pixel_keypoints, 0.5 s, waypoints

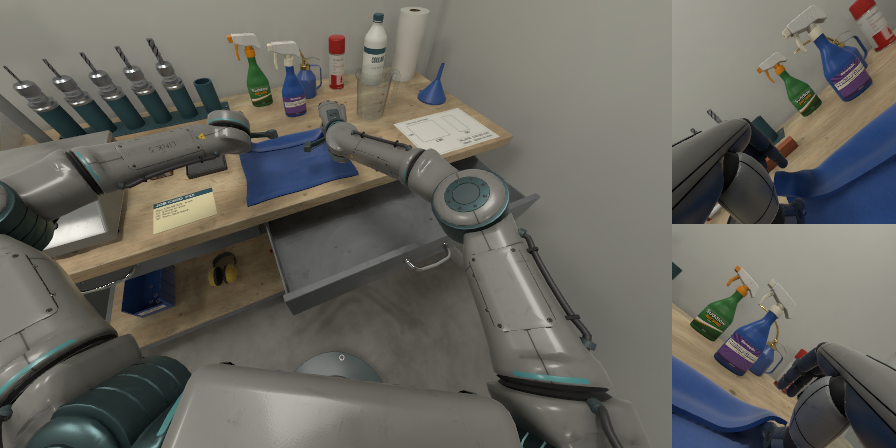R -37 -325 729, -13 -13 98, -14 -98 -14, 40, tips 15 20 122, 21 75 123, 4 75 123, -12 75 119, -28 77 107. L -267 -247 669, -15 21 97, 32 93 -15, 21, tips 15 -20 121, 15 -75 123, 7 -36 86, -8 -31 78, -18 -32 70. Camera 609, 0 -58 -81

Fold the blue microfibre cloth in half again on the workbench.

R499289342499358347494327384t500500500i500500500m500501500l500500500 L386300334405374344403361356t500500500i500500500m500500500r500501500l500500500
